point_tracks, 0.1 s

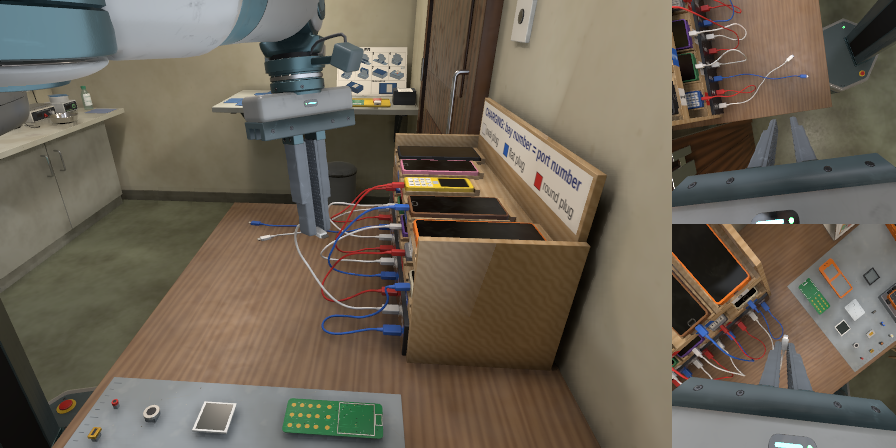R -28 -1 535, 10 94 32, -79 27 -55, 11. L -92 -240 937, -1 97 25, -100 -4 8, 24. Camera 416, 0 -89 -45
0: (302.1, 129.5, 0.496)
1: (323.2, 218.8, 0.544)
2: (303.9, 225.2, 0.527)
10: (294.7, 63.6, 0.906)
11: (285.8, 119.0, 0.939)
12: (304.6, 119.3, 0.935)

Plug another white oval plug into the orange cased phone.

0: (315.8, 131.4, 0.492)
1: (334.6, 220.7, 0.540)
2: (324.5, 226.1, 0.527)
10: (294.6, 63.6, 0.906)
11: (285.8, 119.0, 0.939)
12: (304.6, 119.3, 0.935)
